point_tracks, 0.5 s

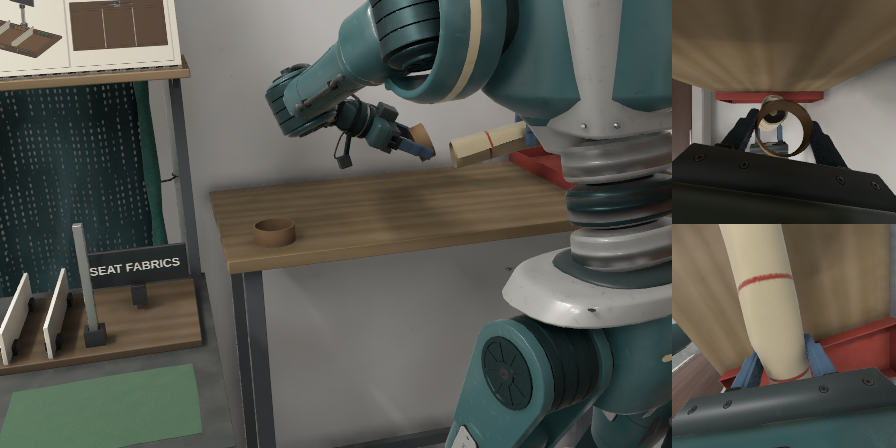R 372 -171 1445, 5 95 32, -8 -32 95, 52. L 164 -155 1436, 88 29 38, -19 -51 84, 69. Base. Camera 427, -4 -94 -33
0: (527.2, 73.9, 1.406)
1: (531.1, 139.7, 1.411)
2: (519.2, 132.2, 1.479)
10: (366.1, 122.2, 1.391)
11: (412.7, 133.9, 1.473)
12: (425.9, 153.1, 1.399)
base: (0.000, 0.000, 0.000)

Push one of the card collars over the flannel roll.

0: (528.2, 54.6, 1.394)
1: (531.1, 120.5, 1.403)
2: (520.7, 114.7, 1.462)
10: (371.8, 130.8, 1.394)
11: (419.1, 138.9, 1.475)
12: (433.1, 157.4, 1.403)
